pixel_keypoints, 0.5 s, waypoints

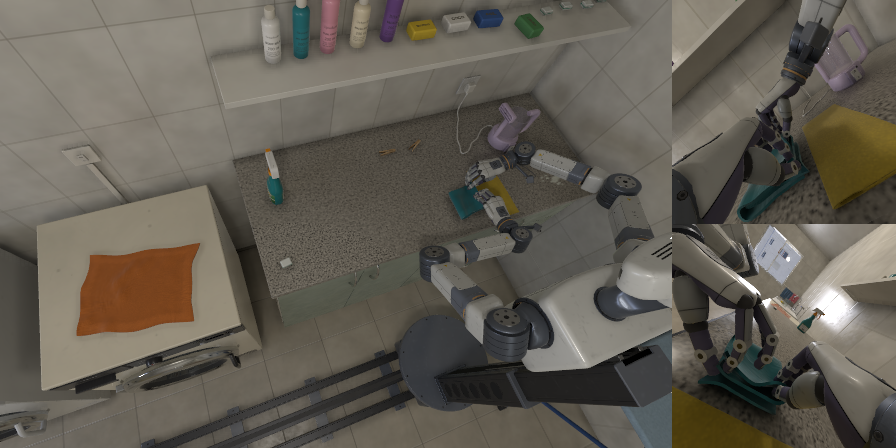R 538 -153 1411, -50 49 72, -81 5 -59, 1, tips 16 37 126, 22 53 127, 4 51 126, -13 47 122, -28 48 110. L 579 -78 1385, -22 -15 96, 19 96 19, 18, tips 25 -36 125, 21 -51 123, 4 -86 126, -12 -86 122, -27 -88 109. Base. Camera 1196, 10 -42 -90

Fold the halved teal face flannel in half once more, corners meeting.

R657415502633443500632442504t504539481i497478490m501490495r500500500l500500500 L666475506646474504645466506t500497499i500504498m500500499r500500500l500500500
